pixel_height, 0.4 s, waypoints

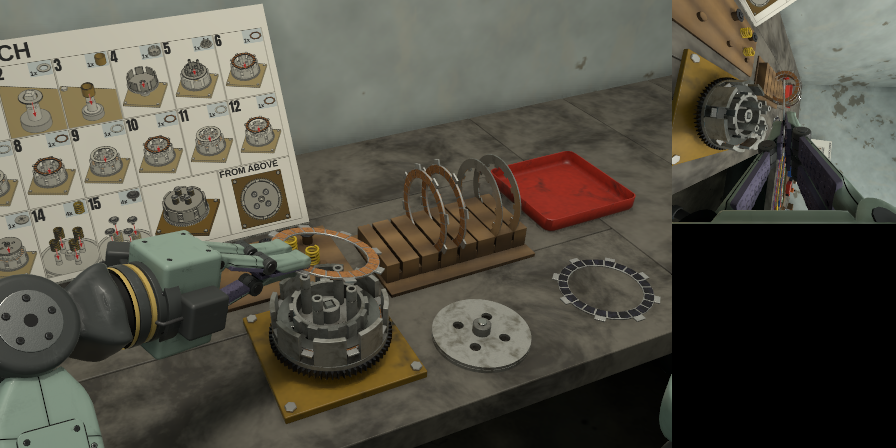R -61 389 500, 67 30 68, 20 -96 21, 1. Base. Camera 538, -1 57 82, 100 3 0

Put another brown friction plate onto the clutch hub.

R282277136501500499499 B500500500
